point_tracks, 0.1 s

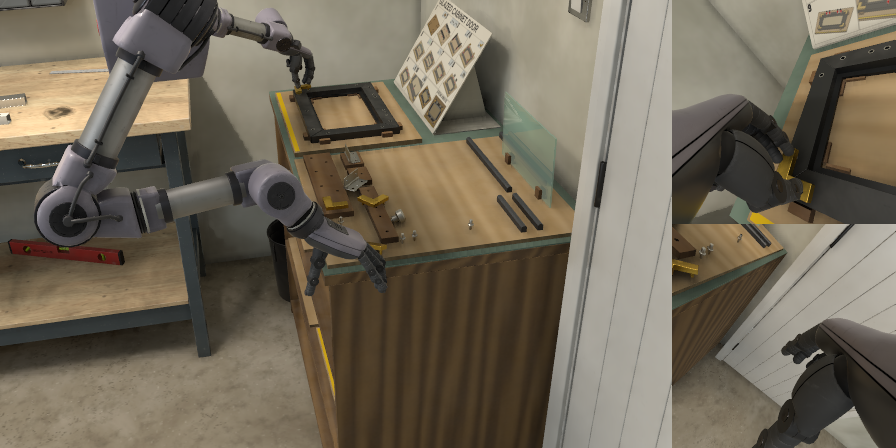R 13 103 1305, 5 91 42, 97 -14 19, 96, tips 15 -12 123, 26 105 124, 5 106 125, -16 106 122, -40 102 103. L -100 -423 2259, 4 86 51, -58 43 -69, 26, tips 15 -27 124, 22 -67 125, 5 -68 125, -11 -40 66, -27 -38 59. Base. Camera 843, -4 -86 -51
0: (339.4, 219.7, 1.254)
1: (309.4, 288.4, 1.294)
2: (375.1, 278.2, 1.316)
3: (0.015, -0.012, 0.123)
4: (0.026, 0.105, 0.124)
5: (0.005, 0.106, 0.125)
6: (-0.016, 0.106, 0.122)
7: (-0.040, 0.102, 0.103)
10: (299.0, 41.1, 2.199)
11: (296.7, 83.1, 2.243)
12: (306.1, 78.4, 2.275)
13: (0.015, -0.027, 0.124)
14: (0.022, -0.067, 0.125)
15: (0.005, -0.068, 0.125)
16: (-0.011, -0.040, 0.066)
17: (-0.027, -0.038, 0.059)
base: (0.000, 0.000, 0.000)

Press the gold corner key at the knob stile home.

0: (339.3, 219.7, 1.255)
1: (309.3, 288.4, 1.294)
2: (375.0, 278.1, 1.316)
10: (299.1, 43.4, 2.202)
11: (296.6, 85.5, 2.246)
12: (306.5, 80.5, 2.280)
13: (0.015, -0.024, 0.124)
14: (0.022, -0.069, 0.125)
16: (-0.011, -0.040, 0.067)
